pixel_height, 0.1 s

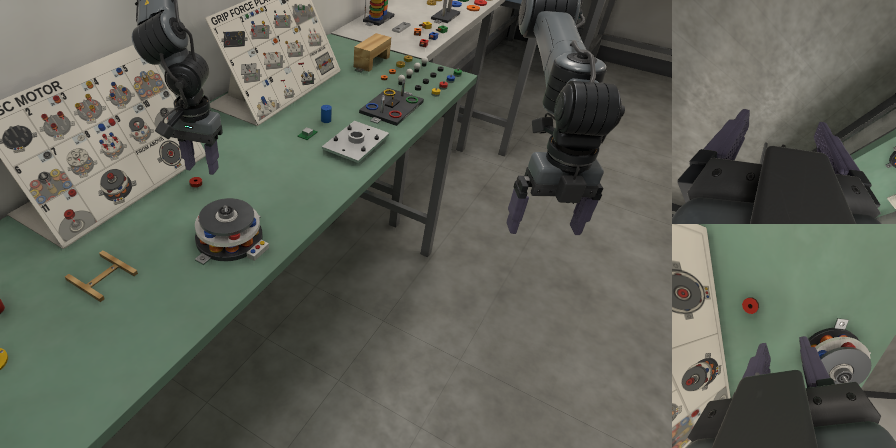R -271 684 982, 0 100 0, 96 0 -26, 44. L 354 570 674, 0 100 0, -100 0 0, 94. Base. Camera 788, 2 65 76, 100 -3 0

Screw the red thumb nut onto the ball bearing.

R196158100500484500500 L544223218 B500500500
